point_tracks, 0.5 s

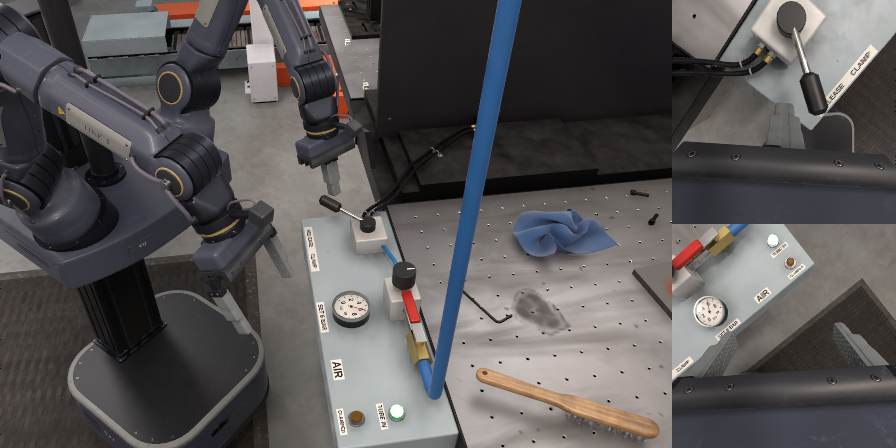R -103 105 886, 39 80 45, -43 59 -68, 110. L -5 -72 1245, 17 86 49, -75 43 -50, 0. Camera 1746, 0 -75 -66
0: (224.6, 229.4, 0.832)
1: (285.7, 267.0, 0.930)
2: (239.5, 327.3, 0.842)
10: (322.2, 132.9, 1.186)
11: (329.0, 189.6, 1.240)
12: (336.4, 185.6, 1.250)

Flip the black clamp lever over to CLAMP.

0: (224.5, 229.3, 0.833)
1: (285.6, 266.8, 0.930)
2: (239.5, 327.2, 0.842)
10: (323.5, 139.8, 1.192)
11: (330.2, 196.0, 1.246)
12: (337.7, 191.9, 1.256)
